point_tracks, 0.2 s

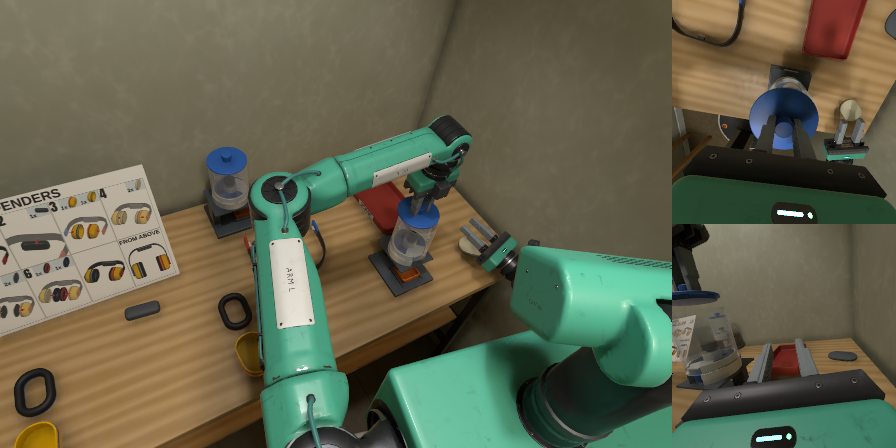R 362 5 1152, -66 -70 26, 72 -49 50, 33. L 199 -38 1006, -11 63 77, 87 -31 38, 24. Base. Camera 995, 10 -63 -77
0: (502.7, 257.2, 1.121)
1: (463.3, 229.9, 1.139)
2: (474.2, 220.2, 1.165)
10: (434.0, 170.1, 0.914)
11: (426.6, 204.3, 1.014)
12: (411.8, 209.8, 0.997)
base: (0.000, 0.000, 0.000)

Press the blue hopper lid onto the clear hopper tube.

0: (502.6, 257.1, 1.121)
1: (463.2, 229.9, 1.139)
2: (474.2, 220.2, 1.165)
10: (436.6, 172.2, 0.924)
11: (425.5, 207.2, 1.020)
12: (418.7, 209.7, 1.013)
